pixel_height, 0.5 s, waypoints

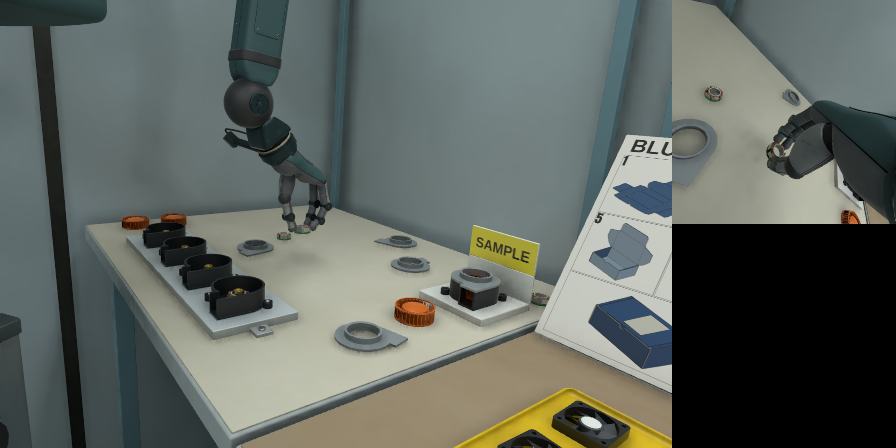R -50 212 842, 1 100 0, 81 -1 59, 22, tips 15 27 124, 24 63 126, 6 65 125. Base. Camera 286, 1 24 97, 100 -5 0

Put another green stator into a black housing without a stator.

R209223071500476500485t502512497i499493498m500496498 B500500500
